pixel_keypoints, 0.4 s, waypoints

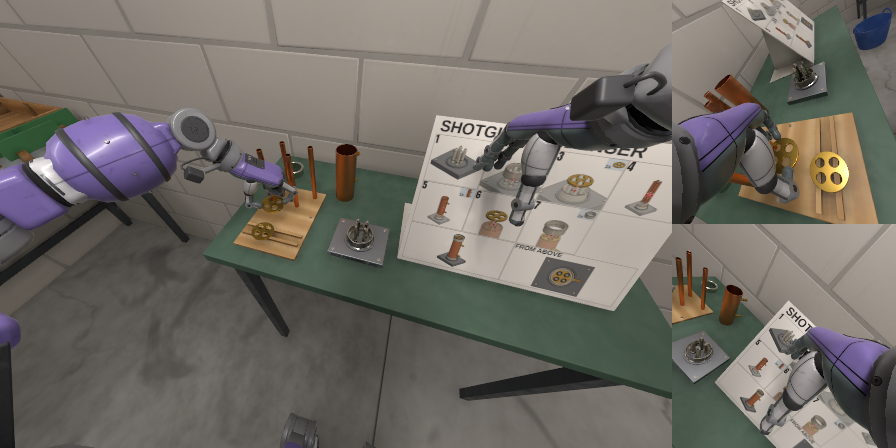R 240 -54 331, 0 65 76, 3 -76 65, 96, tips 15 -12 123, 21 106 124, 4 106 125, -13 107 122. L -154 -44 551, -1 65 76, -97 17 -15, 30, tips 16 -16 108, 16 -78 108, 6 -45 64, -10 -42 56. Head 17 50. Camera 449, 0 -65 -76

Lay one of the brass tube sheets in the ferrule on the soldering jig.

R722315500t500500500 L421393336428470363444465361t500493499i501506498m500500500r500500501
